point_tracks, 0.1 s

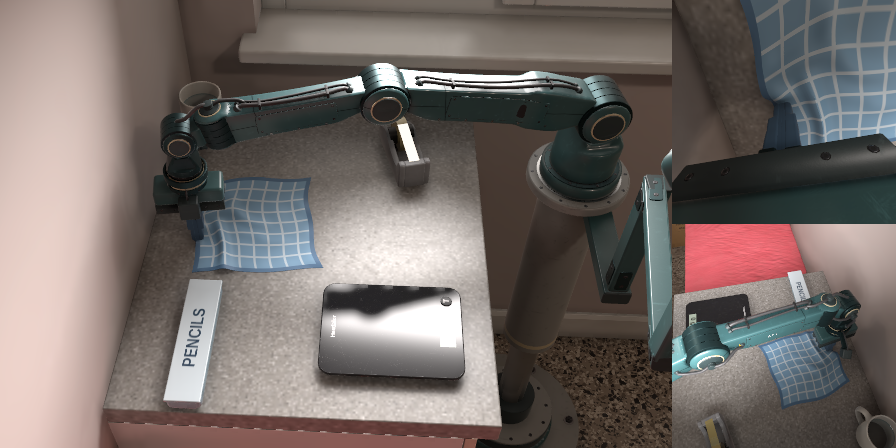R -238 13 1380, 0 67 74, 99 -8 7, 0. Camera 1909, 0 -67 -74
0: (186.7, 180.9, 1.291)
1: (190.5, 231.1, 1.379)
2: (202.2, 230.2, 1.380)

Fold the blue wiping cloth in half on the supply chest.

0: (186.3, 173.6, 1.279)
1: (184.7, 225.1, 1.366)
2: (207.2, 223.3, 1.369)
